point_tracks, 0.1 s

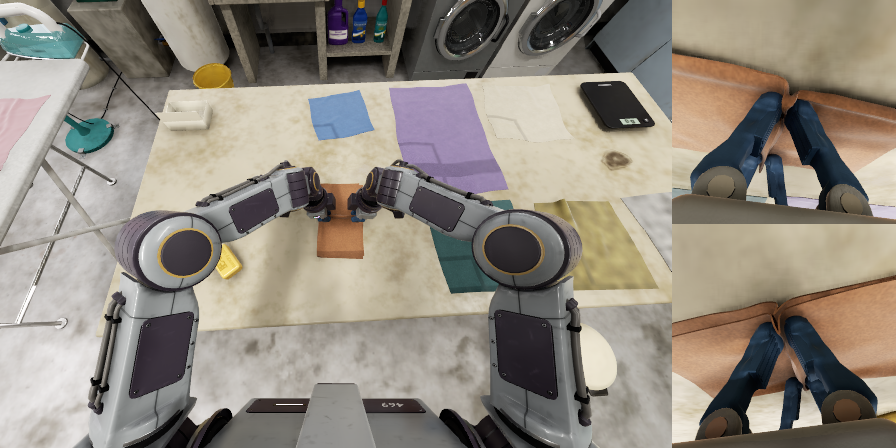R 57 -24 638, -25 35 90, -1 93 -36, 3. L -29 -25 639, 24 35 90, 1 -93 36, 3. Base. Head 0 69. Camera 1422, 0 -36 -93
0: (371.7, 195.2, 0.530)
1: (354.9, 210.8, 0.643)
2: (355.1, 218.2, 0.634)
10: (310.6, 194.6, 0.531)
11: (325.0, 210.6, 0.643)
12: (324.8, 218.0, 0.635)
base: (0.000, 0.000, 0.000)
head: (0.002, 1.200)

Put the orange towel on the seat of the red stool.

0: (373.3, 187.7, 0.507)
1: (355.6, 205.0, 0.620)
2: (355.9, 213.4, 0.610)
10: (309.6, 187.4, 0.508)
11: (324.7, 204.8, 0.621)
12: (324.4, 213.3, 0.612)
